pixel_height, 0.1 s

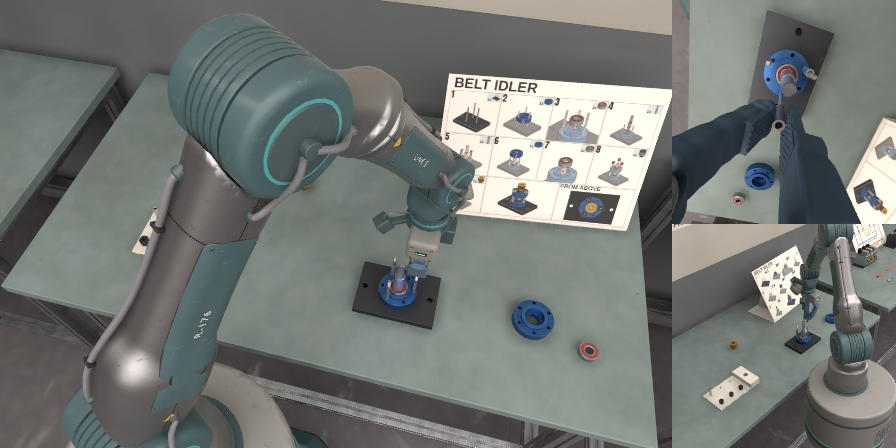R 122 793 448, 0 100 0, 26 0 96, 10. Base. Camera 938, -3 83 56, 100 3 0

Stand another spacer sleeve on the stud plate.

R419262142500500500496 B500500500
